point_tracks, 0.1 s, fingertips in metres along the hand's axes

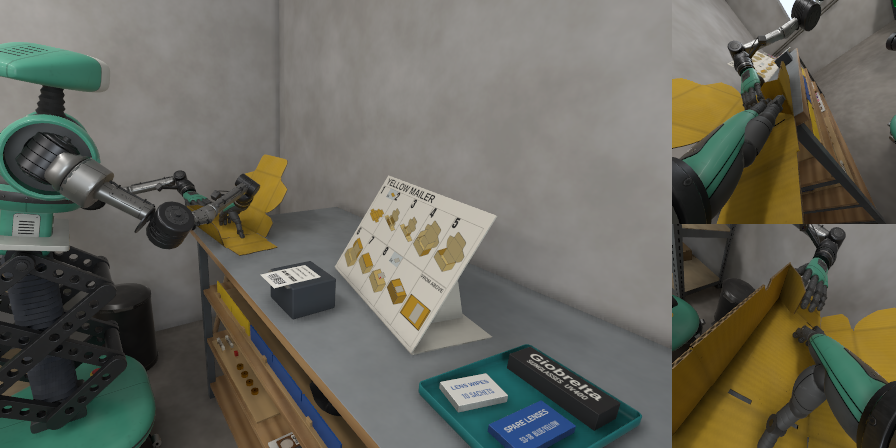R -372 33 1372, -4 95 32, -63 -27 73, 96, tips 15 -37 105, 21 130 107, 4 130 108, -13 131 104, -31 125 83. L -547 -7 1510, 21 98 -1, -65 15 74, 30, tips 56 -104 74, 27 -143 97, 3 -154 101, -18 -145 97, -40 -123 85. Base. Camera 1224, 4 -96 -29
0: (229.7, 199.8, 1.334)
1: (238.3, 237.1, 1.329)
2: (224.5, 227.6, 1.414)
3 thumb: (0.015, -0.037, 0.105)
4 index: (0.021, 0.130, 0.107)
5 middle: (0.004, 0.130, 0.108)
6 ring: (-0.013, 0.131, 0.104)
7 little: (-0.031, 0.125, 0.083)
10: (189.8, 191.6, 1.511)
11: (193.8, 222.3, 1.529)
12: (198.6, 220.4, 1.492)
13 thumb: (0.056, -0.104, 0.074)
14 index: (0.027, -0.143, 0.097)
15 middle: (0.003, -0.154, 0.101)
16 ring: (-0.018, -0.145, 0.097)
17 little: (-0.040, -0.123, 0.085)
base: (0.000, 0.000, 0.000)

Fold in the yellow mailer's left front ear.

0: (229.8, 203.7, 1.339)
1: (238.5, 240.7, 1.330)
2: (224.6, 232.1, 1.416)
3 thumb: (0.015, -0.031, 0.110)
5 middle: (0.004, 0.115, 0.116)
7 little: (-0.031, 0.126, 0.084)
10: (189.3, 192.8, 1.502)
11: (193.4, 223.6, 1.520)
12: (198.1, 221.8, 1.483)
15 middle: (0.004, -0.155, 0.100)
16 ring: (-0.019, -0.145, 0.097)
